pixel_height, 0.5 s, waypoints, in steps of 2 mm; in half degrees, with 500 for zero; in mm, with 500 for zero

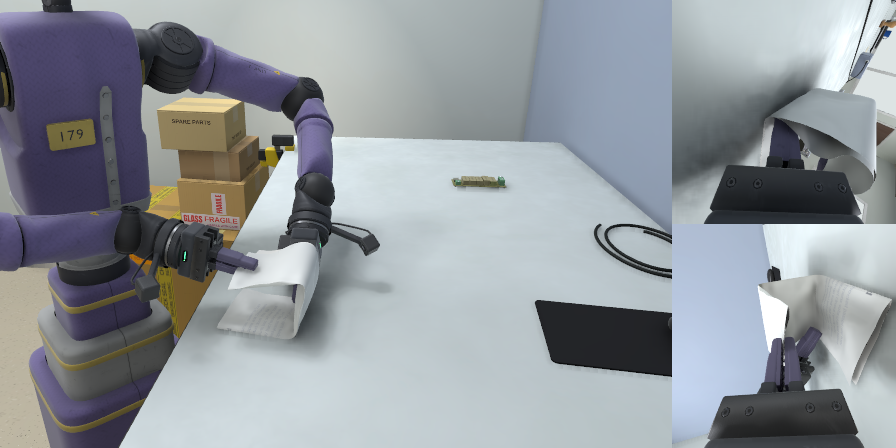R -118 352 661, 96 21 -20, -21 98 5, 2. L -50 411 688, -10 60 -80, -8 -80 -59, 0. Camera 1176, 0 40 92, 100 -1 0

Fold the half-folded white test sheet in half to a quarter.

R235293389497500486498 L298295381501500500501
